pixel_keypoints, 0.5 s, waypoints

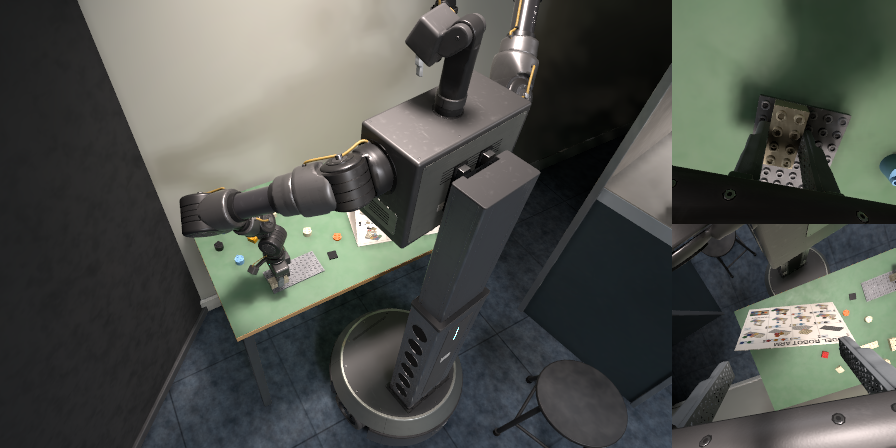R 283 -428 1224, 6 79 61, -94 26 -24, 110. L -193 184 1496, -2 65 76, -49 -66 56, 31. Base. Camera 2022, 1 -65 -76

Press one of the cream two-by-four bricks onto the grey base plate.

R604196500621260500579272500 L439549500438570503446592497 B500500500
